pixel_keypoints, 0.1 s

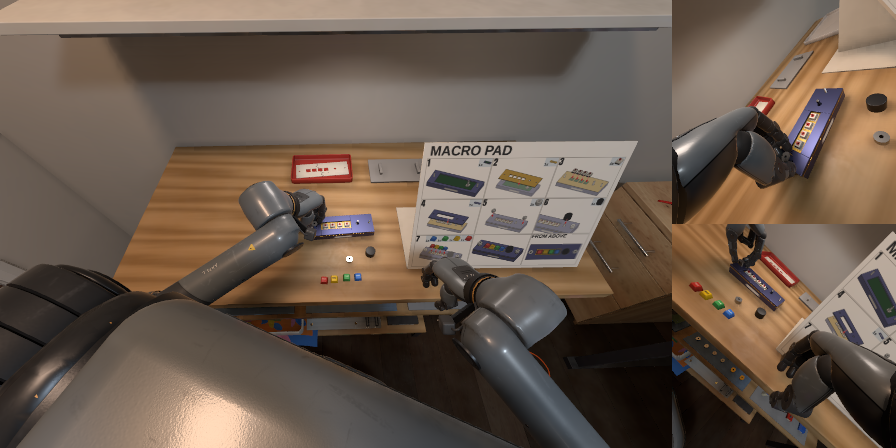R 213 147 555, 1 60 80, -16 -79 60, 31, tips 17 23 123, 26 71 125, 6 71 125, -13 40 67. L -57 -2 668, 4 54 84, -47 76 -46, 14, tips 17 -31 123, 25 -62 124, 6 -62 125, -13 -41 66. Head 22 56. Camera 596, 0 -56 -83

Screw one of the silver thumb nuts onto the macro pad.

R617561500601616503594586496t500501500i500500500m500500500r500499499 L472454500477508495478487505t500500500i500500500m500500500r500500501
